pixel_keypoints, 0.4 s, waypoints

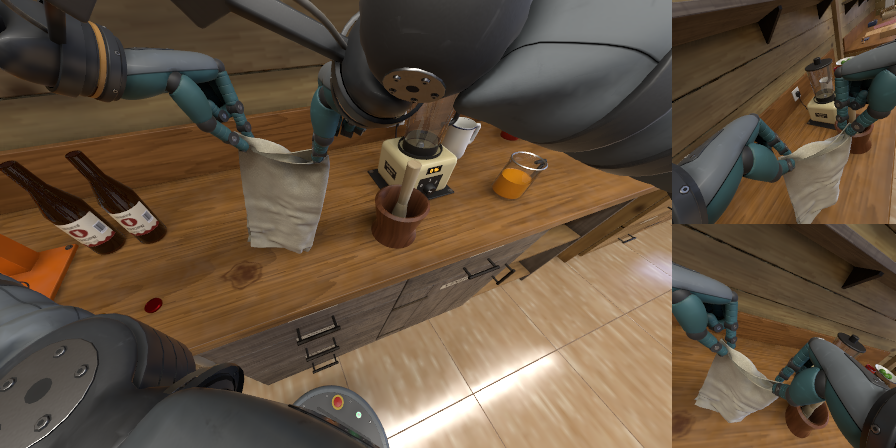R -22 -104 301, -28 40 87, 6 -90 43, 0, tips 16 35 126, 18 49 125, 7 44 67, -10 41 60, -22 40 54. L -132 -124 319, 35 49 80, -31 86 -40, 0, tips 16 -36 125, 17 -52 126, 6 -44 67, -10 -41 60, -22 -40 54. Camera 489, 0 -65 -76

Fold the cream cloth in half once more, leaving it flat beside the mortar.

R512241501t500511497i501493497m500500500r500500500l501500499 L326225500403378497411360503t500490498i500508497m500500500r500500499l500500500
